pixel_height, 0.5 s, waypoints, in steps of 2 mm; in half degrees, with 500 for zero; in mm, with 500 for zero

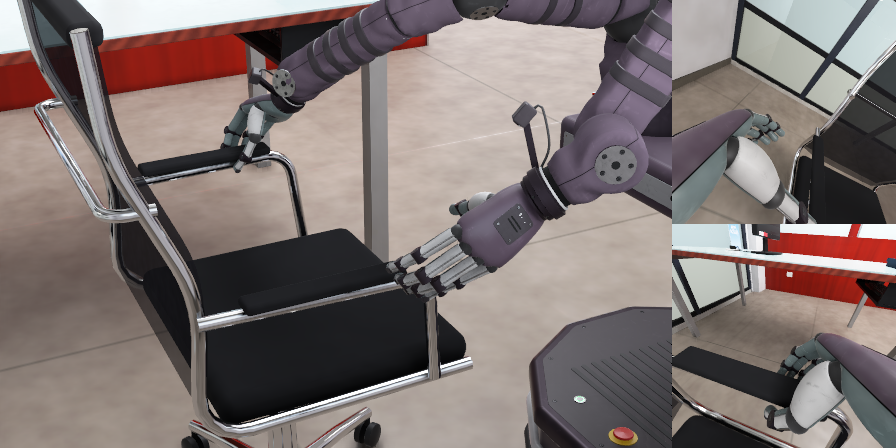R -207 709 1792, -47 86 -21, -41 0 91, 38, tips 15 13 140, 21 65 141, 4 66 140, -12 65 136, -27 68 121. L 99 581 1183, -58 52 63, 60 -25 76, 114, tips 15 24 137, 21 -109 141, 4 -109 141, -13 -110 136, -28 -111 118. Camera 1343, -1 43 90, 100 3 0

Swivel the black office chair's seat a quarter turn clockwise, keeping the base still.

R233159317500500499470t500513498i500486498m500489499r500487500l500488500 L428237381
